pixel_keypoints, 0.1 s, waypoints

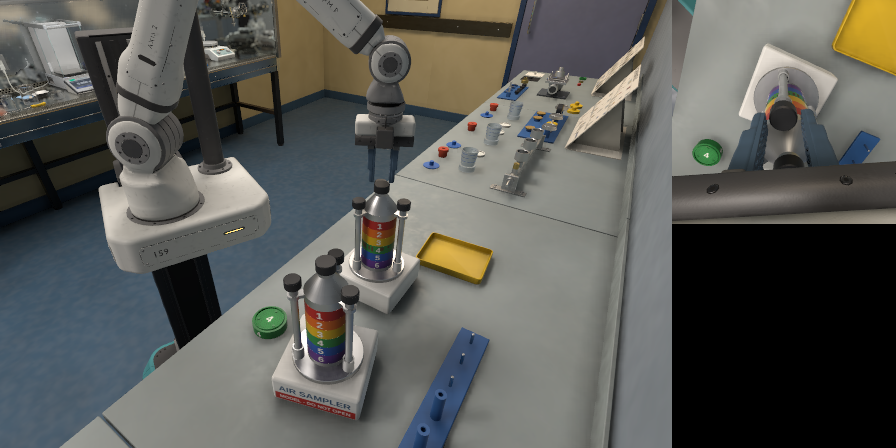R 94 -100 791, 1 83 56, 100 5 -8, 30. Base. Camera 613, 0 -83 -56

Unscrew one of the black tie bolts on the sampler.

R548341500538420521551434479 B501500500
